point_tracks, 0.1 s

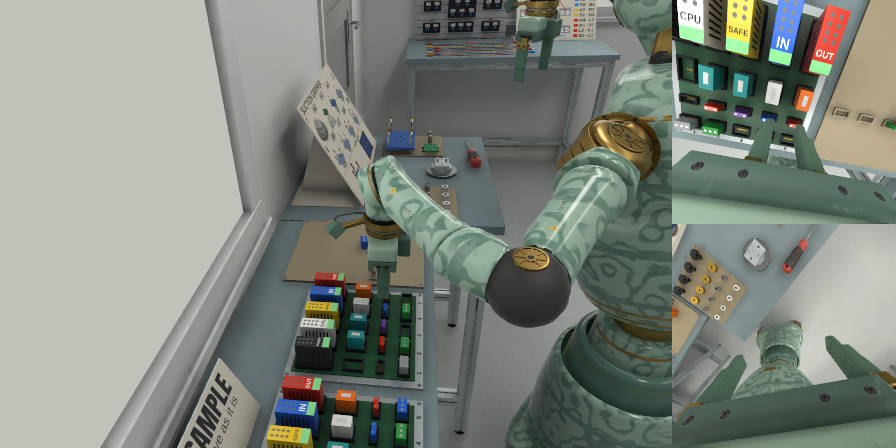R 458 -360 1124, 6 85 53, 70 -41 58, 110. L 88 112 880, 5 84 53, 15 -54 83, 29. Base. Camera 621, -6 -85 -53
0: (539.5, 13.8, 1.061)
1: (517.3, 75.5, 1.087)
2: (543.4, 63.0, 1.162)
10: (383.3, 229.3, 0.815)
11: (383.7, 275.8, 0.900)
12: (382.0, 292.9, 0.859)
base: (0.000, 0.000, 0.000)

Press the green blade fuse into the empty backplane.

0: (539.0, 14.0, 1.062)
1: (516.9, 75.7, 1.088)
2: (543.0, 63.2, 1.163)
10: (379.9, 211.1, 0.862)
11: (380.8, 257.0, 0.946)
12: (379.1, 272.3, 0.906)
base: (0.000, 0.000, 0.001)
